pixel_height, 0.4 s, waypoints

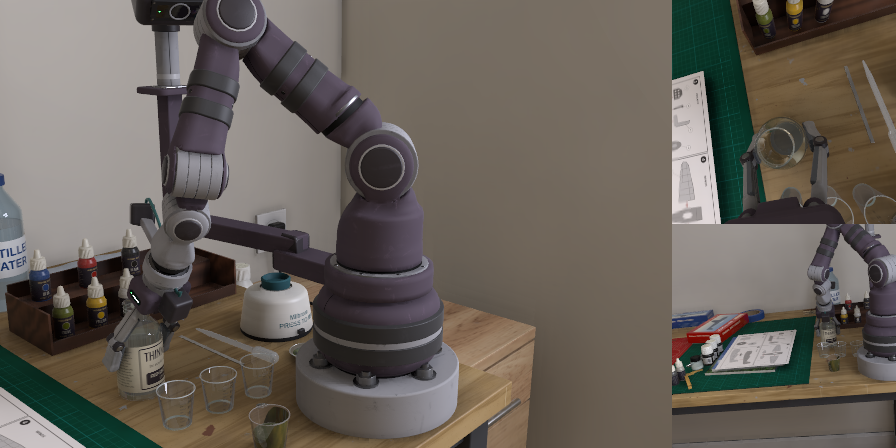R -207 331 715, -37 86 34, 67 0 75, 48. Camera 379, 0 26 97, 100 -1 0

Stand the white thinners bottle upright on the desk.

R139349047500500500524
